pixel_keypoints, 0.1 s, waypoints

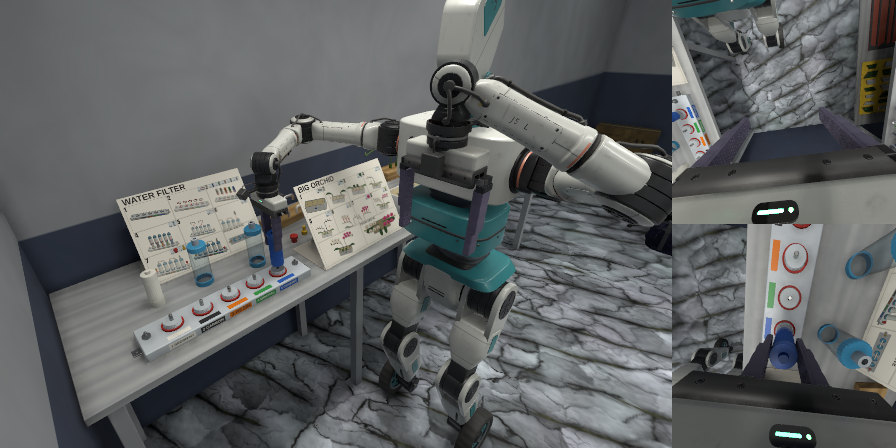R -194 61 1096, 1 88 47, -66 -34 66, 42. L 182 16 651, 2 88 48, 66 35 -66, 128. Base. Camera 1516, -2 -88 -48

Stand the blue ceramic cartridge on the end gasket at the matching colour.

R434485512443540516434531510 L603419500632535500564491500 B500500500
